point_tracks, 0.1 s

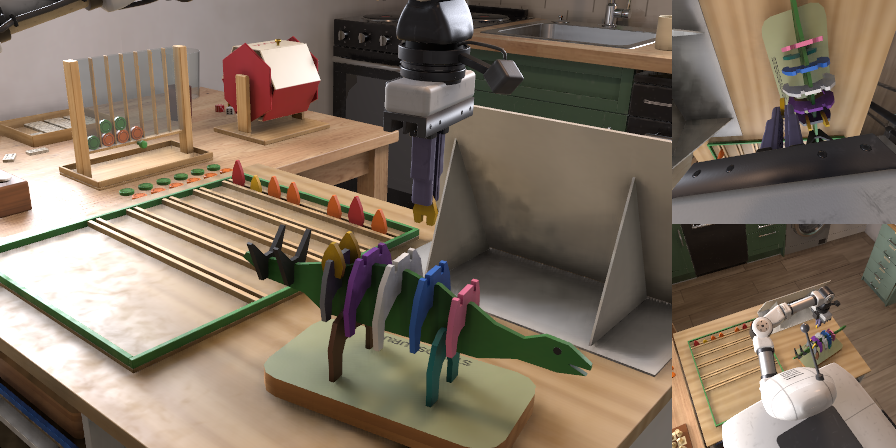R 94 -35 798, -1 93 37, -55 31 -78, 5. Base. Camera 487, 0 -93 -37
0: (431.4, 75.9, 0.753)
1: (430.2, 187.0, 0.807)
2: (419.5, 193.4, 0.788)
base: (0.000, 0.000, 0.000)

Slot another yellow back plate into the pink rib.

0: (451.9, 94.6, 0.706)
1: (447.9, 211.9, 0.758)
2: (439.4, 218.0, 0.742)
